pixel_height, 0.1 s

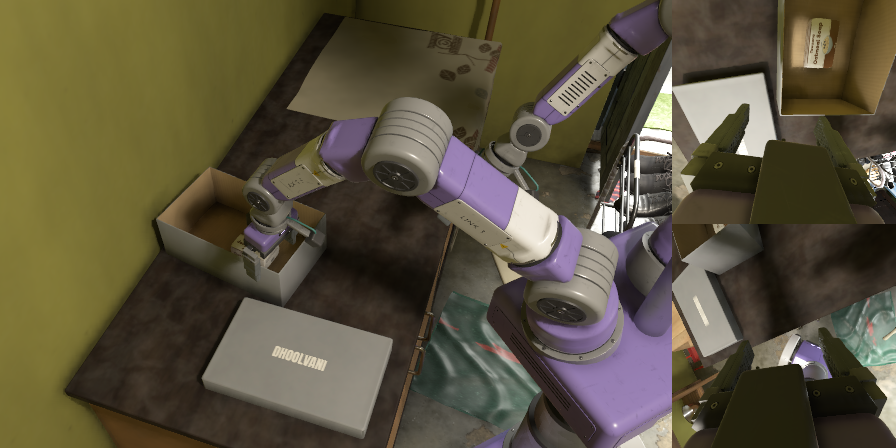R 240 880 851, -46 89 -1, 53 28 80, 94. L -122 912 753, -8 98 17, 60 -9 79, 94. Camera 1082, 0 74 67, 100 0 0

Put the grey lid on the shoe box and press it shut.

R439226186502488512500 L283279169503507496500
